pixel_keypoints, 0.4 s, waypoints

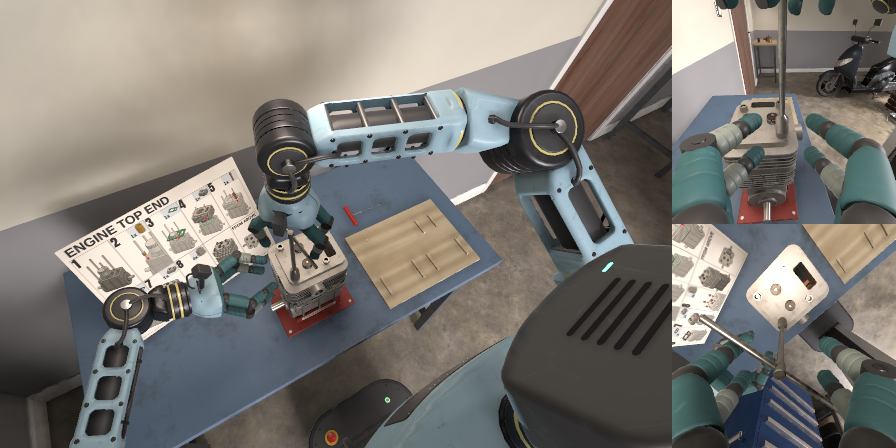R -72 23 584, -6 53 84, 97 23 -8, 68, tips 18 -44 131, 19 41 131, -19 42 131, -19 -41 131. L -136 103 662, 86 -17 47, 41 78 -47, 40, tips 19 28 131, 19 -28 131, -19 -28 131, -19 28 131. Base. Camera 923, 6 -54 -84

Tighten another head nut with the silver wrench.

R451440469431519452479500496t500506499i500496499m500495499r500504499 L361606500432603497421559501t500500500i500500500m500500500r500500500 B500500500
